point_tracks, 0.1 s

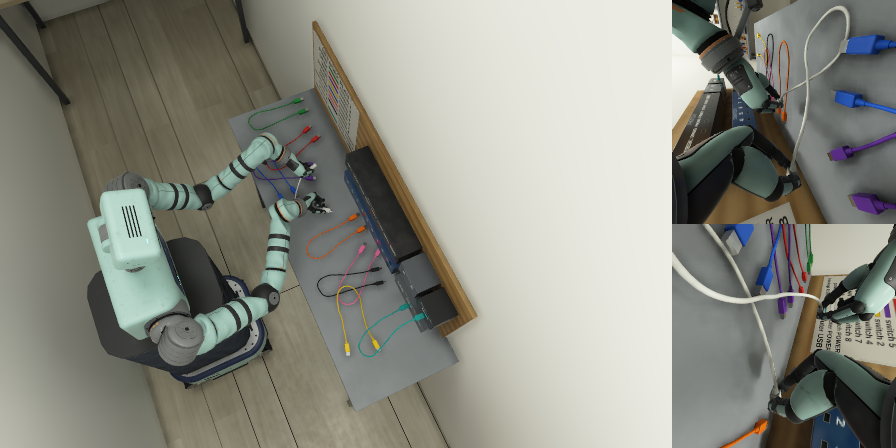R -44 -54 1809, 67 40 62, 23 -91 35, 0, tips 12 30 104, 14 48 107, 5 37 54. L -92 -199 1825, 57 -12 81, -56 -78 28, 2, tips 13 -29 104, 14 -48 106, 5 -38 53. Base. Camera 2576, 2 -35 -94
0: (298.5, 193.0, 1.735)
1: (322.0, 210.3, 1.805)
2: (323.4, 205.3, 1.812)
3: (0.012, 0.030, 0.104)
4: (0.014, 0.048, 0.107)
5: (0.005, 0.037, 0.054)
10: (288.0, 168.8, 1.728)
11: (307.9, 165.3, 1.828)
12: (311.2, 169.9, 1.822)
13: (0.013, -0.029, 0.104)
14: (0.014, -0.048, 0.106)
15: (0.005, -0.038, 0.053)
base: (0.000, 0.000, 0.000)

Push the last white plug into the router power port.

0: (294.0, 190.8, 1.688)
1: (318.8, 207.5, 1.760)
2: (319.8, 202.3, 1.767)
3: (0.016, 0.050, 0.096)
4: (0.018, 0.023, 0.095)
5: (0.005, 0.038, 0.053)
10: (284.8, 167.9, 1.684)
11: (304.7, 163.8, 1.785)
12: (308.0, 167.9, 1.780)
13: (0.015, -0.045, 0.098)
14: (0.017, -0.030, 0.098)
15: (0.005, -0.037, 0.053)
